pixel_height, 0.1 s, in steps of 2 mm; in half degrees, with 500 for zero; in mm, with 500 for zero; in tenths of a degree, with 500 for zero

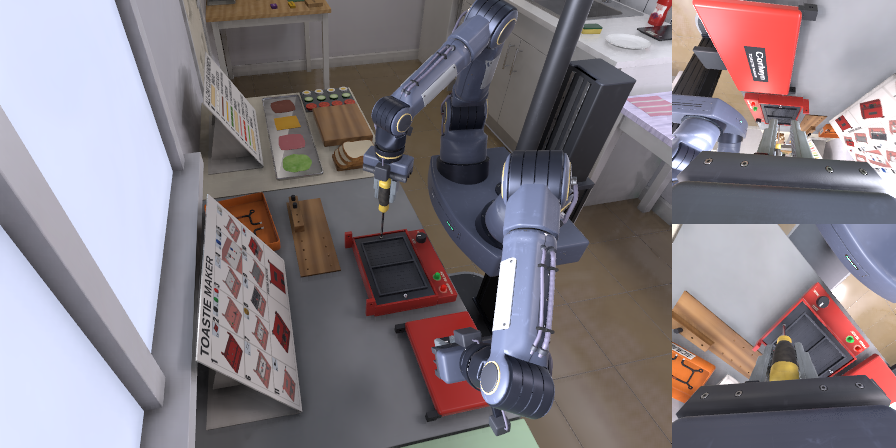R 120 675 821, 1 100 2, 88 0 -47, 29. L 197 684 403, -14 71 69, -98 0 -20, 18. Base. Camera 1691, -1 69 73, 100 1 0

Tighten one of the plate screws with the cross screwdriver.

R385193509500499500471 L446343503 B500500500
